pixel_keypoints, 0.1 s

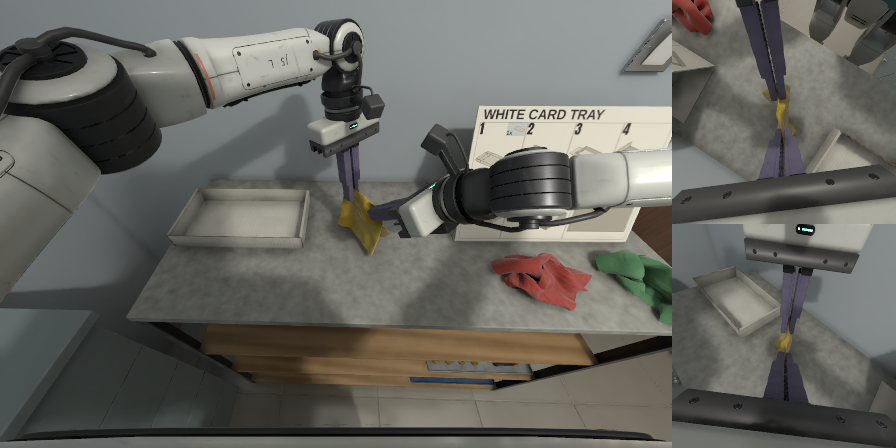R 83 -23 467, -43 6 90, 78 -48 40, 3. L 34 -68 509, 12 72 68, -78 50 -39, 4. Base. Head 0 49. Camera 1355, 0 -66 -75

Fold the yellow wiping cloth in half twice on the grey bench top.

R586461524537480514542474510 L504374500508454505513448502 B500500500 E501500
